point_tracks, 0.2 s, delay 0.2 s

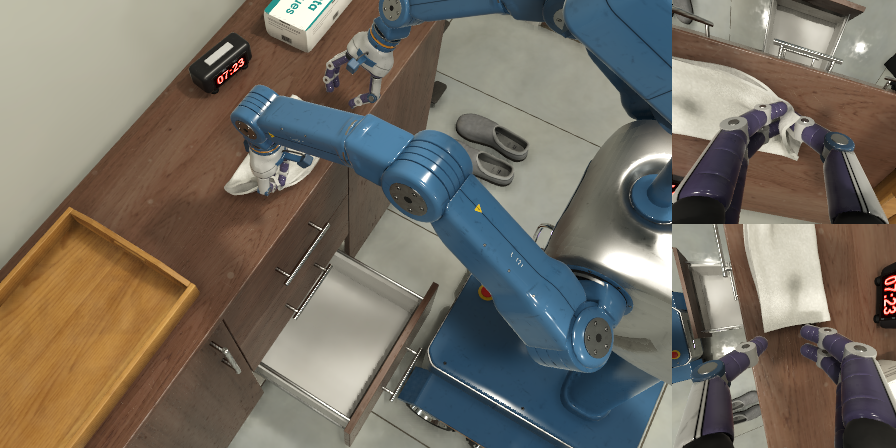R 17 -266 1321, -45 50 74, -74 -67 0, 36, tips 0 -27 145, 12 26 147, -12 26 146. L -119 -84 1265, 2 40 92, -34 86 -37, 0, tips 0 9 146, 12 -4 147, -12 -6 146. Camera 1955, -2 -44 -90
0: (372.4, 50.4, 1.232)
1: (353.6, 100.8, 1.321)
2: (333.1, 82.2, 1.321)
3: (0.000, -0.027, 0.145)
4: (0.012, 0.026, 0.147)
5: (-0.012, 0.026, 0.146)
10: (266.4, 148.9, 1.155)
11: (271.6, 184.2, 1.262)
12: (275.5, 175.5, 1.269)
13: (0.000, 0.009, 0.146)
14: (0.012, -0.004, 0.147)
15: (-0.012, -0.006, 0.146)

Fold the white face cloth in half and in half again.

0: (372.0, 50.6, 1.232)
1: (353.3, 101.0, 1.321)
2: (332.8, 82.4, 1.322)
4: (0.012, 0.027, 0.147)
5: (-0.012, 0.027, 0.146)
10: (259.3, 133.3, 1.138)
11: (260.8, 167.1, 1.248)
12: (262.3, 157.7, 1.254)
13: (0.000, -0.010, 0.137)
14: (0.012, 0.010, 0.140)
15: (-0.012, 0.007, 0.141)
